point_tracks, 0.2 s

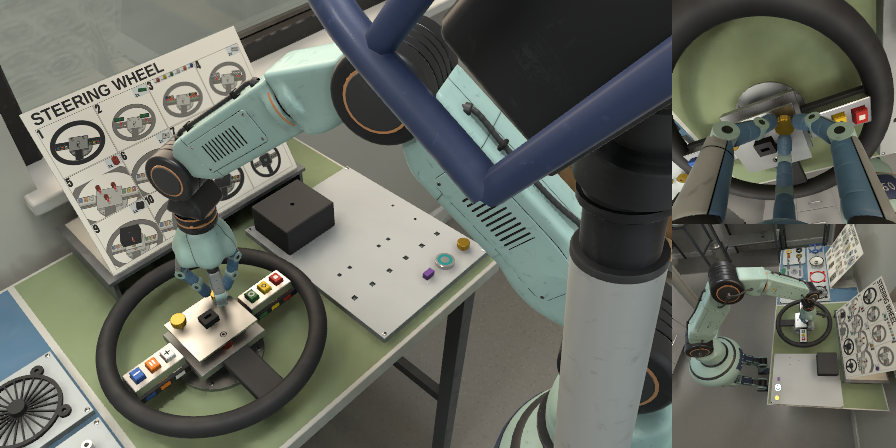R -192 107 984, 5 74 67, 99 5 -12, 19, tips 0 -18 146, 16 10 146, -14 9 146. Base. Camera 823, -5 -73 -68
0: (201.1, 235.4, 0.903)
1: (204.0, 288.7, 0.986)
2: (227.5, 290.2, 0.981)
3: (0.000, -0.018, 0.146)
4: (0.016, 0.010, 0.146)
5: (-0.014, 0.009, 0.146)
base: (0.000, 0.000, 0.000)

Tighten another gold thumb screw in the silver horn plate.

0: (201.0, 234.5, 0.901)
1: (208.4, 288.2, 0.984)
2: (222.8, 289.1, 0.981)
3: (0.000, -0.013, 0.144)
4: (0.009, 0.005, 0.143)
5: (-0.009, 0.004, 0.143)
